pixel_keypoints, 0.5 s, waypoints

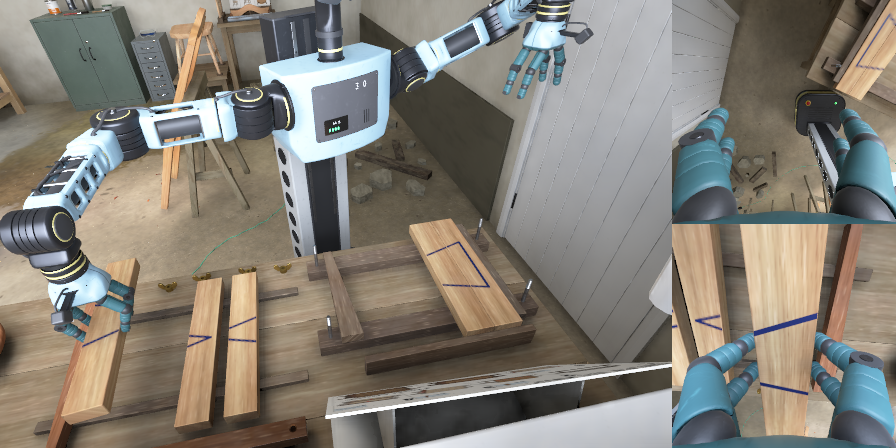R -421 181 676, 6 78 62, -96 22 -18, 51, tips 19 -33 130, 19 34 131, -19 34 131, -19 -33 131. L 457 -325 855, 6 78 62, -84 38 -40, 112, tips 19 66 131, 19 -66 131, -19 -66 131, -19 66 131. Base. Camera 676, -6 -78 -62

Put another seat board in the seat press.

R325549500360603518336635484t500528491i500456481m500456481r500542482 L710205500676300500711281500 B500500500
